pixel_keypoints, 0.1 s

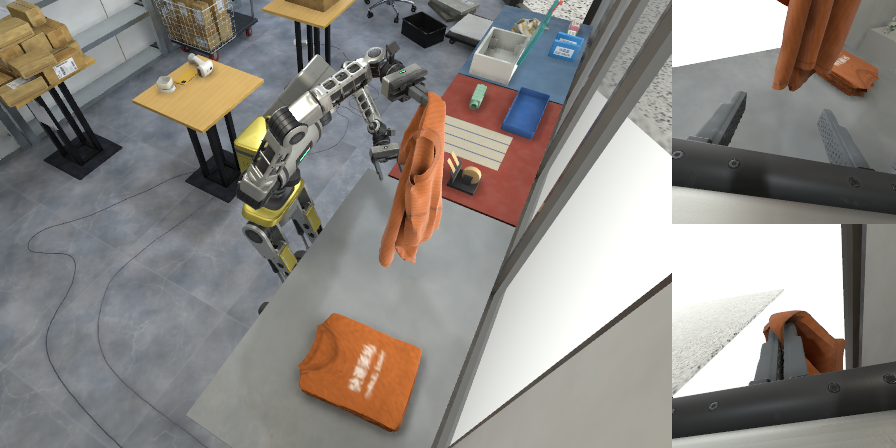R 228 -295 995, 59 65 -49, -81 46 -36, 3. L 213 -187 1571, 24 92 -32, -97 20 -16, 77. Base. Camera 1391, 1 -60 -80

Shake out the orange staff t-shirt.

R563285506597320503587326502 L546385500 B500500500
